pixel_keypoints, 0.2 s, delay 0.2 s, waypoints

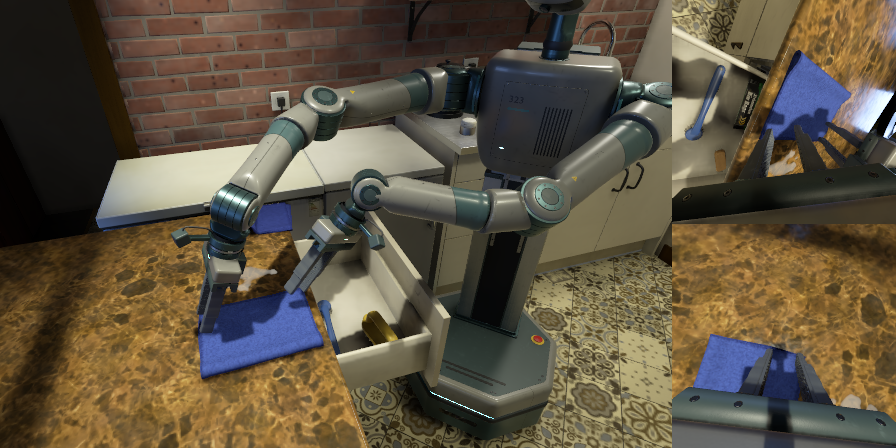R -267 192 829, -34 85 40, -39 -51 77, 42. L -81 131 866, -57 77 30, -49 -2 -87, 38. Camera 859, -1 -84 -55

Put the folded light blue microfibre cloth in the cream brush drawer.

R382569501372654500367623500 L493528500464605499459577501
